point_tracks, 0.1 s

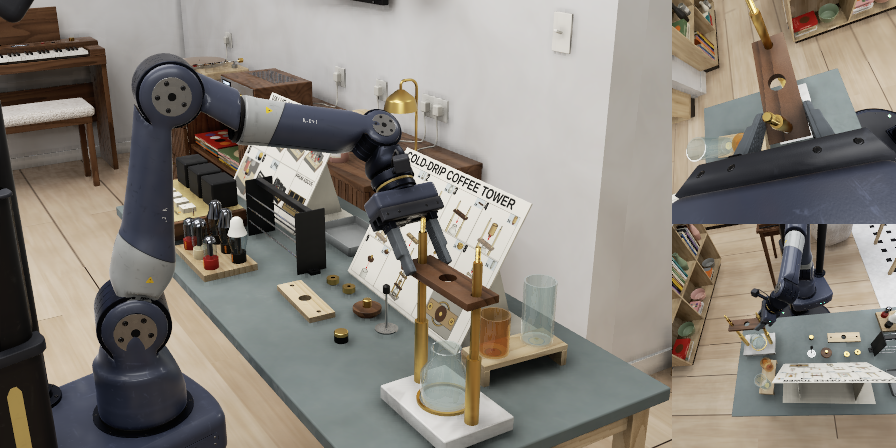R 139 59 1284, 34 90 -28, -88 20 -44, 55. Base. Camera 762, -2 -93 -36
0: (397.3, 192.0, 1.318)
1: (445.7, 255.9, 1.300)
2: (405.2, 266.5, 1.267)
base: (0.000, 0.000, 0.000)

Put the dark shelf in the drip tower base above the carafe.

0: (397.4, 194.2, 1.319)
1: (443.2, 258.7, 1.300)
2: (408.1, 268.0, 1.271)
